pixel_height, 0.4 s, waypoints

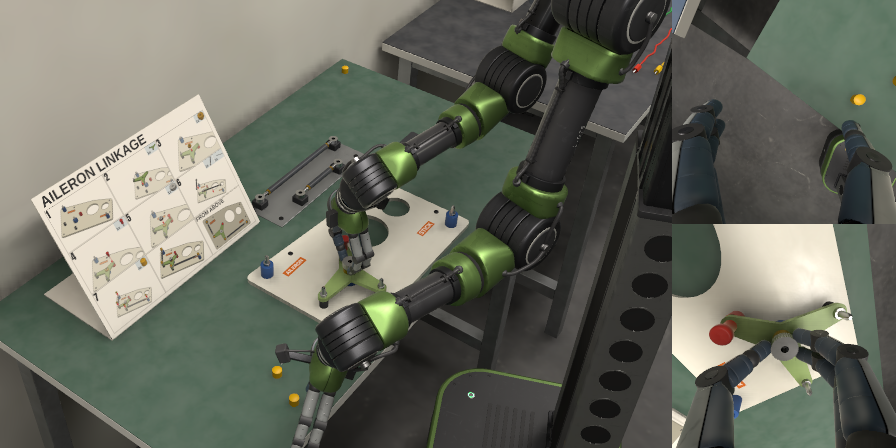R 57 1207 1259, 6 99 -9, 55 -11 -83, 24, tips 0 -22 145, 12 18 147, -12 19 147. L -16 1162 854, -28 94 -18, 7 20 98, 126, tips 0 75 145, 12 -74 147, -12 -74 147. Base. Camera 1270, 2 66 75, 100 -2 0

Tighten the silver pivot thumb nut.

R349260063500619499481t500526487i500483492m500481492 L307417108 B500500500
